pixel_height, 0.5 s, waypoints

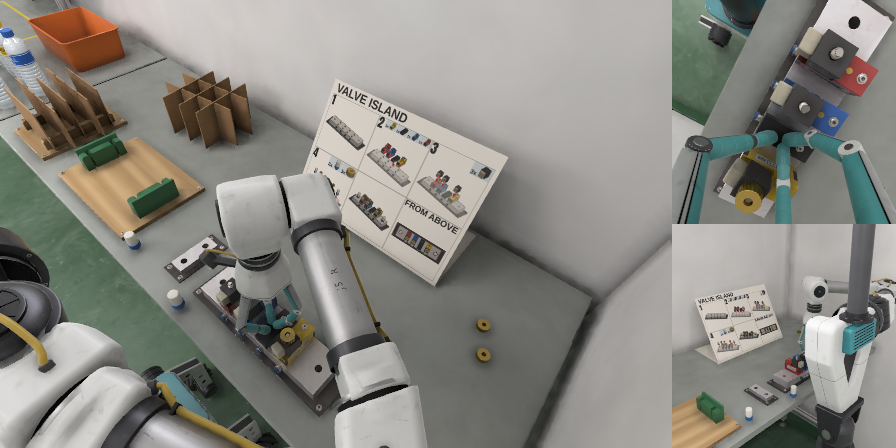R -97 625 315, -1 100 1, 66 0 75, 4, tips 0 -15 199, 5 1 200, -5 2 200. Base. Camera 696, 2 75 66, 100 -2 0

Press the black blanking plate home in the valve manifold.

R272323066500500500496t500510500i498500499m502500499 B500500500
